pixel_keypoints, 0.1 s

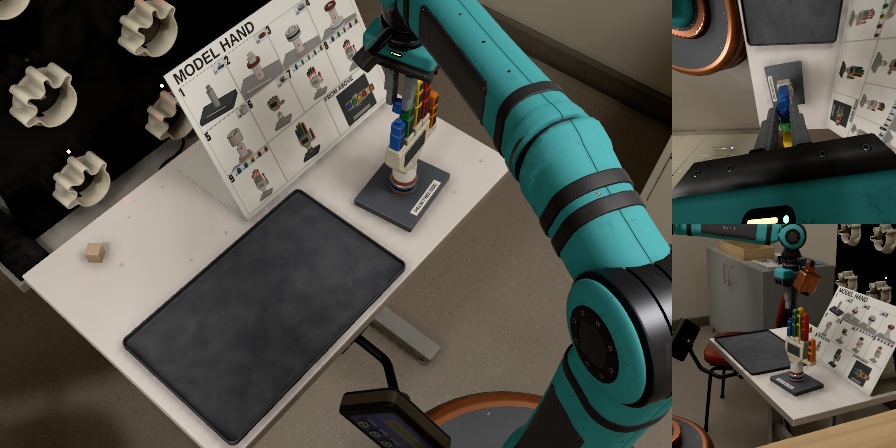R 98 -193 1141, 1 59 81, -87 -40 30, 16. Camera 1089, -1 -58 -81

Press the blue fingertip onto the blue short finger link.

R567233512571328512554317511
